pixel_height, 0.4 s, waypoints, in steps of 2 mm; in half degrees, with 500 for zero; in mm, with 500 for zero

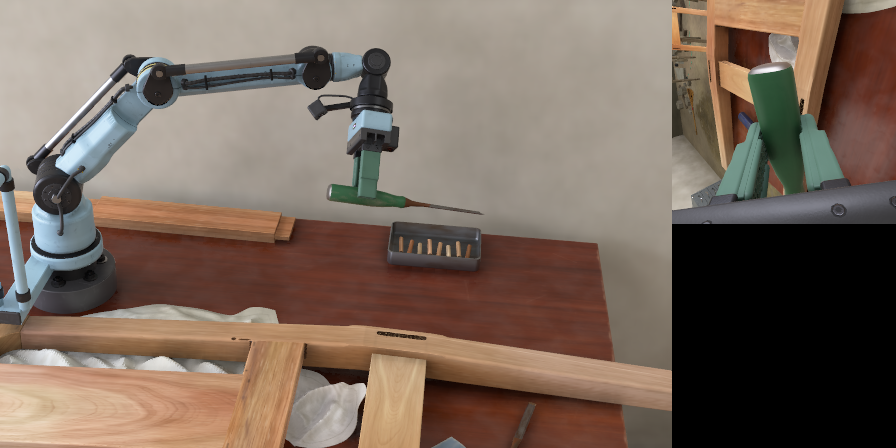R 65 891 1533, -7 72 -70, -21 67 71, 30. Camera 1947, 1 53 85, 100 -2 0

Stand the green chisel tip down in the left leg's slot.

R381196539474463537470
